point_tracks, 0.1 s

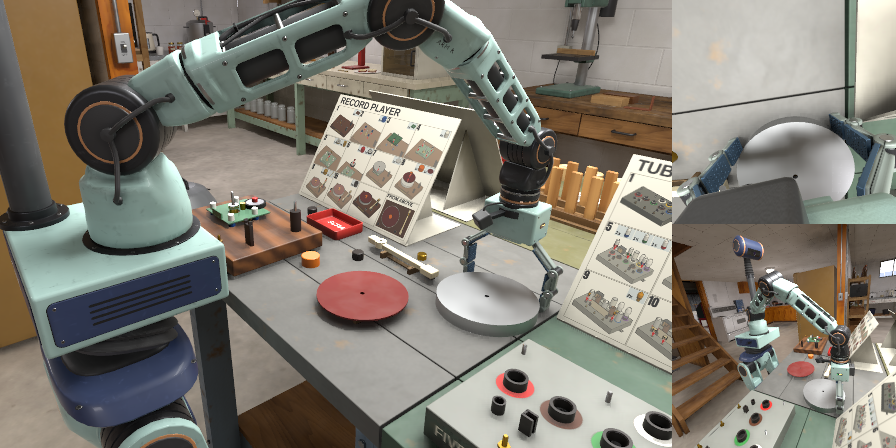R 310 128 917, 0 91 41, 70 29 -65, 138. Base. Camera 487, 0 -92 -40
0: (511.9, 233.3, 0.868)
1: (465.1, 276.2, 0.969)
2: (543.7, 309.1, 0.866)
base: (0.000, 0.000, 0.000)

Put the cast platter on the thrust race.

0: (503.6, 241.1, 0.837)
1: (456.6, 284.1, 0.938)
2: (535.7, 320.4, 0.833)
